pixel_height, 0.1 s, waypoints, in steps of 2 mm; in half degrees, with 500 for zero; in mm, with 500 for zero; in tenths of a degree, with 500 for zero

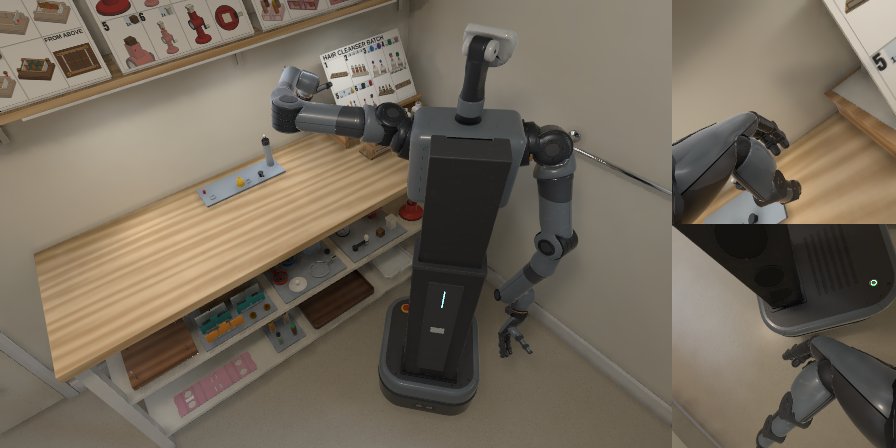R 562 1429 712, 21 46 -86, -46 82 33, 96, tips 17 -13 122, 29 106 123, 6 107 125, -18 107 121. L -192 834 1459, 1 100 0, 58 0 -81, 48, tips 16 -14 123, 26 -79 124, 6 -79 125, -13 -41 66. Base. Camera 1896, -5 70 71, 100 8 0

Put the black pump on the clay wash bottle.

R515351233500500500500t500500500 L279122531500472501499t500500500i500500500m500500500r500500499 B500500500
